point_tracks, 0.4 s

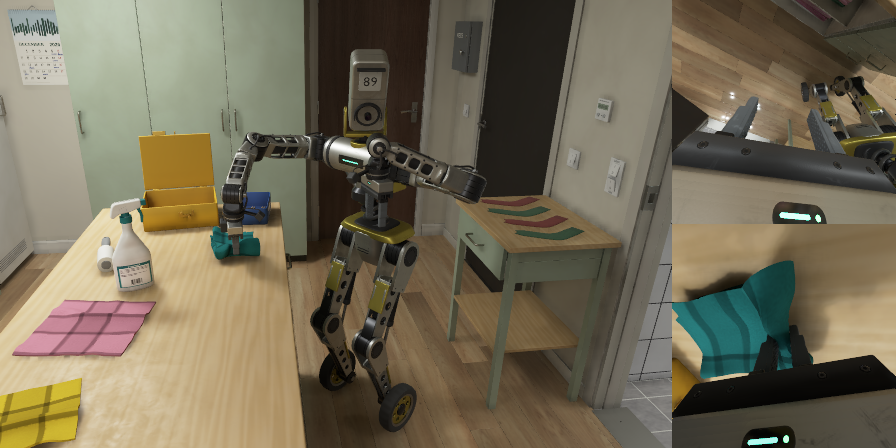R -332 81 1689, -6 84 55, 22 54 -81, 17. L 113 -18 1450, -1 93 37, -37 -35 86, 70. Base. Camera 746, 1 -93 -37
0: (233.1, 216.9, 1.623)
1: (234.7, 244.2, 1.704)
2: (235.4, 250.7, 1.674)
10: (376.1, 176.2, 1.406)
11: (367.8, 211.6, 1.489)
12: (381.6, 222.2, 1.412)
base: (0.000, 0.000, 0.000)

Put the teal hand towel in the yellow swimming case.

0: (232.1, 205.3, 1.608)
1: (233.7, 232.9, 1.689)
2: (234.3, 238.2, 1.666)
10: (376.1, 176.1, 1.406)
11: (367.8, 211.6, 1.489)
12: (381.6, 222.1, 1.412)
